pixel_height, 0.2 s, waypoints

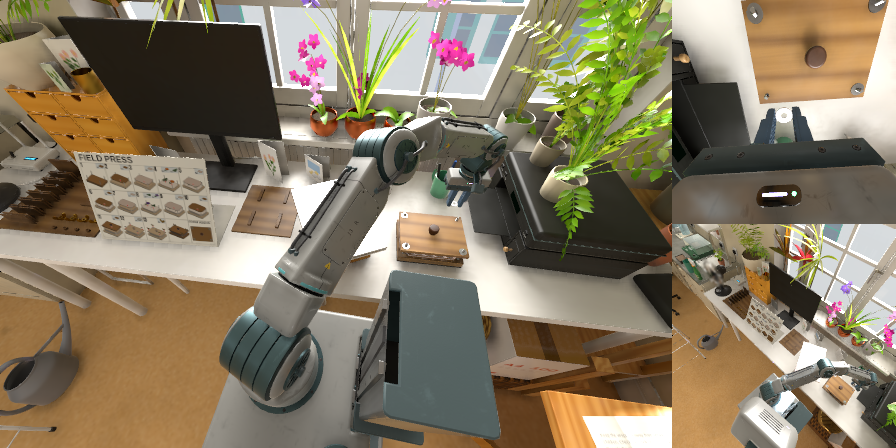R 379 622 561, 0 100 0, -99 0 11, 23. Base. Head -80 53. Camera 773, 0 79 61, 100 0 0

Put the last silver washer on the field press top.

R453201151500500500477 B467500501 E501500
